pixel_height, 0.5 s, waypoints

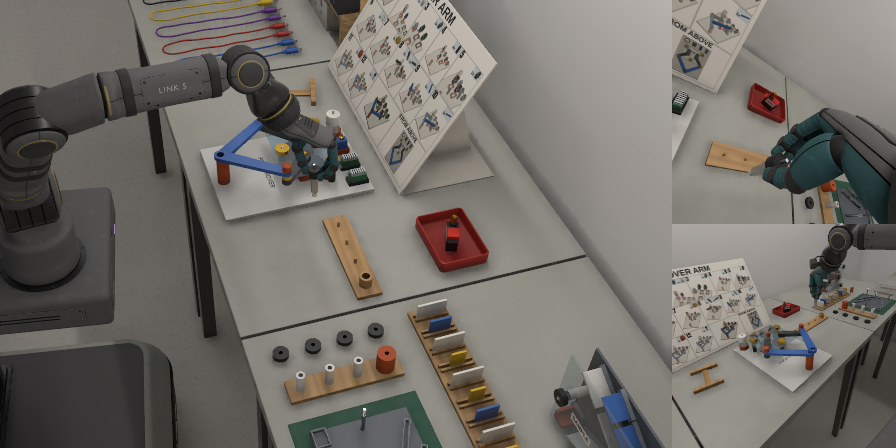R 3 973 1096, 1 100 0, 98 -1 -18, 12, tips 13 25 104, 18 50 105, 3 50 106. Camera 1134, 3 71 71, 100 -4 0

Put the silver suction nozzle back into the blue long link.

R270145163500500501488t502522492i499487495m501492496
